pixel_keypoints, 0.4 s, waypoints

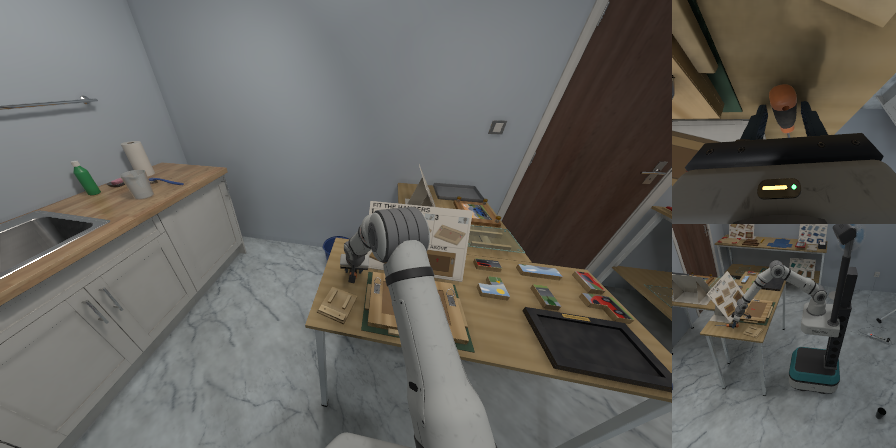R 77 202 979, 3 52 85, -100 -5 7, 48. Base. Camera 1531, 0 -83 -55

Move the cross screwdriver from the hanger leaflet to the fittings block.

R517552502524568502509567501 B500500500
